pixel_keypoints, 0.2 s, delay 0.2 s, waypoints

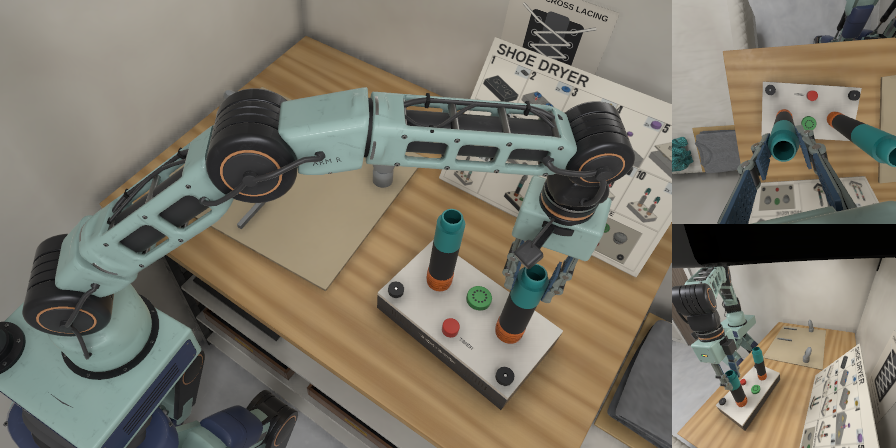R 279 82 831, 4 59 81, -90 -33 29, 41. Base. Camera 1746, -4 -59 -81

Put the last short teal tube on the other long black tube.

R716513501718599499668572502 B500500500
